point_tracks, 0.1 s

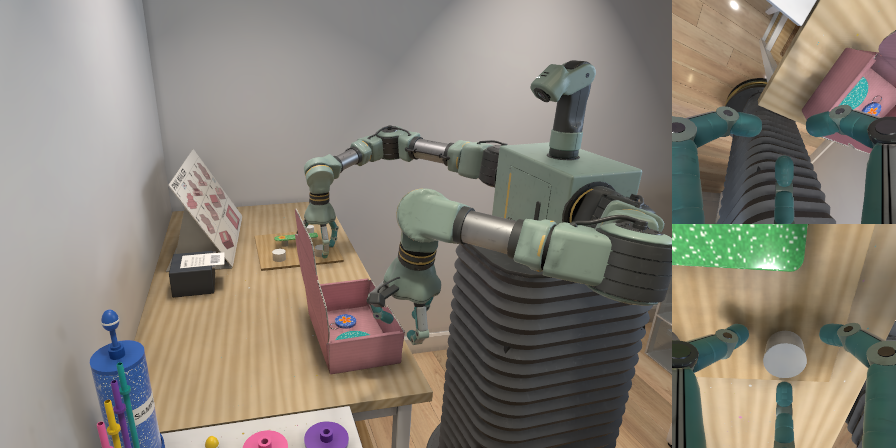R -47 75 1533, 1 93 37, 97 8 -22, 74, tips 0 -45 146, 39 23 146, -39 23 146. L 124 182 893, -4 83 55, -96 -19 22, 44, tips 0 30 132, 26 -15 133, -26 -15 133. Base. Camera 677, -1 -93 -38
0: (318.9, 210.7, 1.488)
1: (305.1, 245.9, 1.543)
2: (334.7, 248.6, 1.522)
3: (0.000, -0.045, 0.146)
4: (0.039, 0.023, 0.146)
5: (-0.039, 0.023, 0.146)
10: (412.7, 272.7, 0.826)
11: (386.8, 320.5, 0.900)
12: (422.1, 328.9, 0.886)
13: (0.000, 0.030, 0.132)
14: (0.026, -0.015, 0.133)
15: (-0.026, -0.015, 0.133)
base: (0.000, 0.000, 0.000)

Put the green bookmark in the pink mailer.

0: (319.0, 210.6, 1.488)
1: (305.9, 245.8, 1.542)
2: (333.9, 248.5, 1.523)
3: (0.000, -0.041, 0.147)
4: (0.036, 0.021, 0.146)
5: (-0.036, 0.021, 0.146)
13: (0.000, 0.030, 0.133)
14: (0.026, -0.015, 0.132)
